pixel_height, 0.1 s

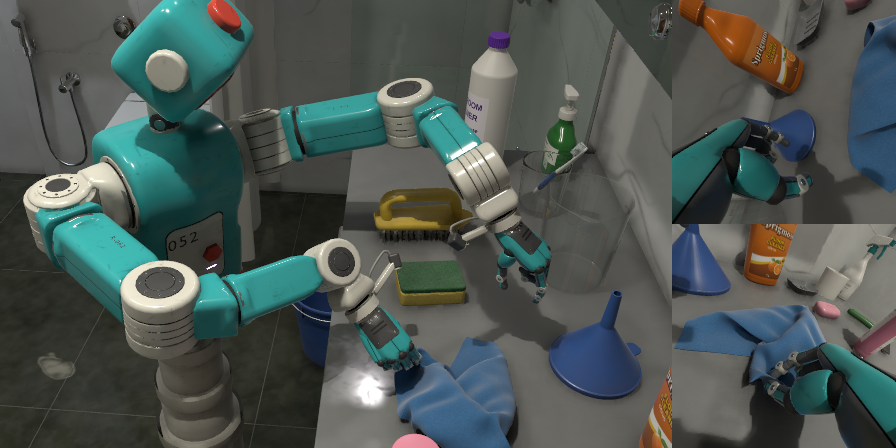R 98 627 588, 41 89 21, 46 0 -89, 0, tips 12 26 81, 15 36 82, 4 30 42, -6 28 37, -14 28 34. L 236 553 636, 4 100 5, -81 0 59, 20, tips 10 -10 82, 10 -52 83, 4 -29 48, -7 -27 44, -14 -26 39. Camera 654, 0 58 82, 100 -1 0

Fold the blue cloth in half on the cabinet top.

R389363029498492503500t500510496i498490495m500500500r500500500l500499501 L499308074494504504501t500500500m500500500r500500499l500500500
